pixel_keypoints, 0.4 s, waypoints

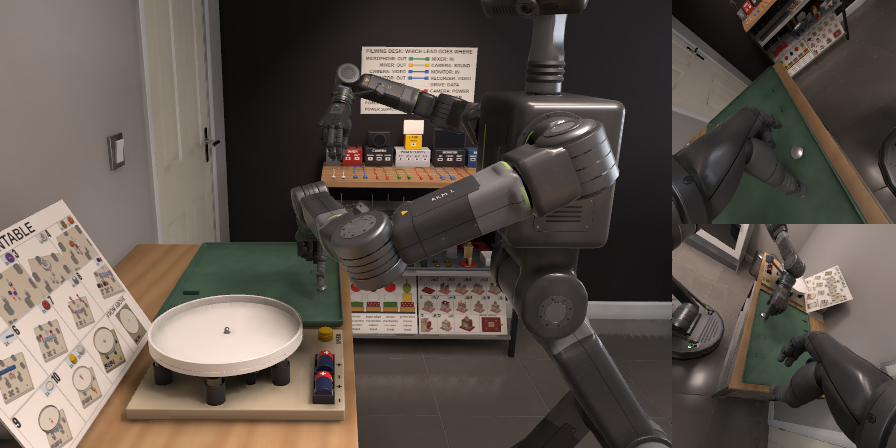R 10 -191 1569, -1 96 28, -33 26 -91, 36, tips 15 21 124, 24 72 125, 6 72 125, -10 40 66, -21 39 60. L -34 112 1306, 0 96 28, 0 28 -96, 68, tips 15 11 123, 15 -100 125, 6 -44 75, -10 -41 66, -21 -39 59. Base. Camera 524, 1 -96 -28

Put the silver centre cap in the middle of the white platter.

Rt500500500i500500500m500500500r500501500l500500499 L484501501484583512485569492t500479491i500516490m500500500r500500500l500500499 B500500500
